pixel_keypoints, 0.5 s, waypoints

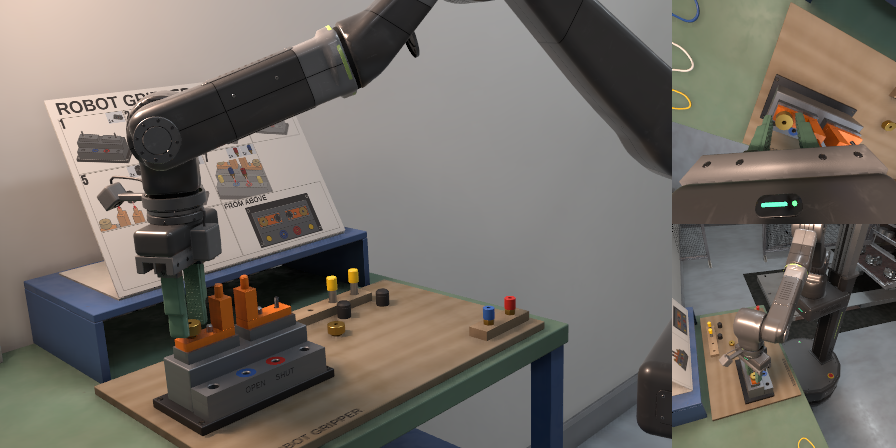R -170 111 925, 6 97 25, 33 -26 91, 32. Base. Camera 1308, -6 -97 -25

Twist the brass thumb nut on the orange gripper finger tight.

R342490501350645516355635486 B500500500
